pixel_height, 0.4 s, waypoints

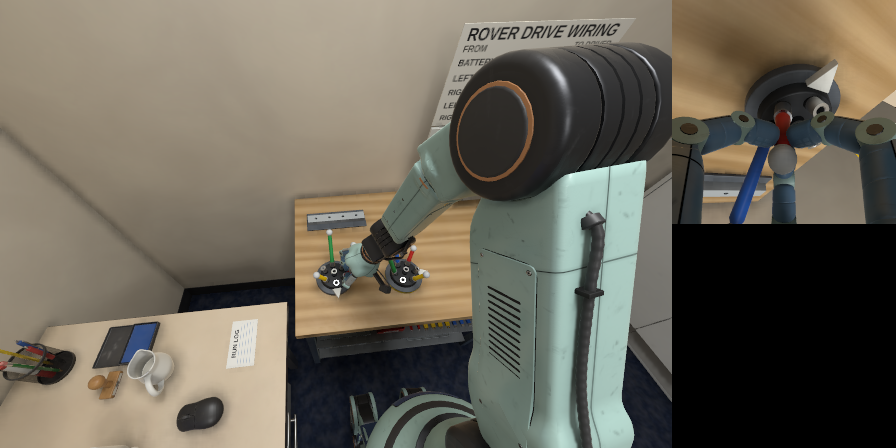R 36 656 339, -33 93 13, -94 -31 -13, 7, tips 0 -13 131, 10 6 131, -9 5 132. Base. Camera 726, 0 78 62, 100 0 0

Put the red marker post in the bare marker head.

R347272066500500500493t500505497i494496496m507496496 B499500500
